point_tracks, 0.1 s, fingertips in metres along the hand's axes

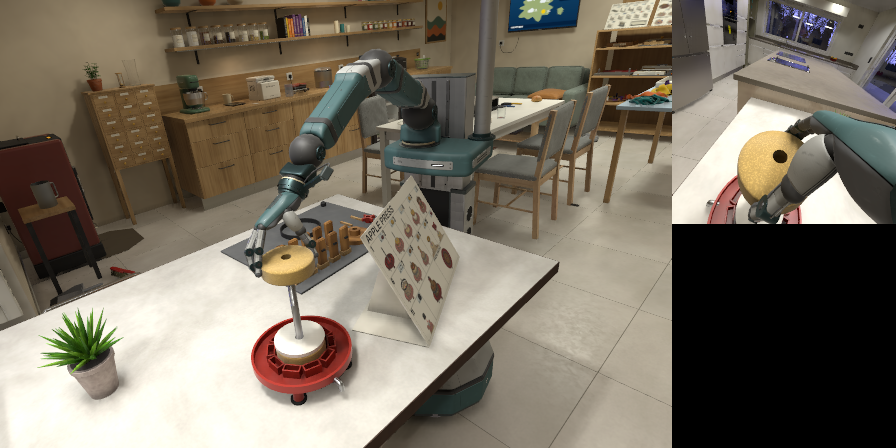R -99 74 782, 27 96 1, -88 25 -41, 96, tips 16 -13 121, 21 105 124, 4 101 126. Base. Camera 656, -9 -90 -42
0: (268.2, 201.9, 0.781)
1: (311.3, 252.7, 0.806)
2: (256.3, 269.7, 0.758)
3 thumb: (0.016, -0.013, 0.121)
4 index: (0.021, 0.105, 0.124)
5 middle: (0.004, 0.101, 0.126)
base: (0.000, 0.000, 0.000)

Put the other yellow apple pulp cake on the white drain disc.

0: (268.5, 202.8, 0.784)
1: (309.3, 254.3, 0.806)
2: (258.9, 269.6, 0.762)
3 thumb: (0.014, 0.005, 0.124)
4 index: (0.021, 0.088, 0.128)
5 middle: (0.004, 0.088, 0.126)
